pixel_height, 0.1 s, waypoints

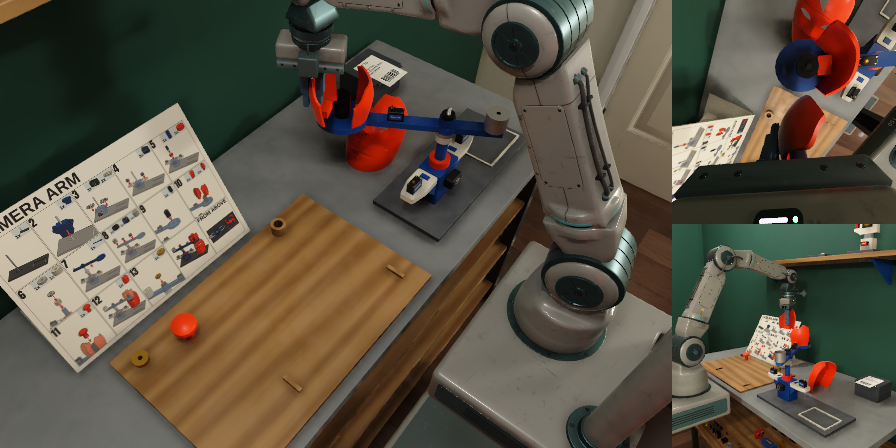R -40 643 799, -1 100 -1, 99 1 -14, 11. Base. Camera 946, 0 78 63, 100 0 0

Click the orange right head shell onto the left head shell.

R307081307500487502489 B500500500
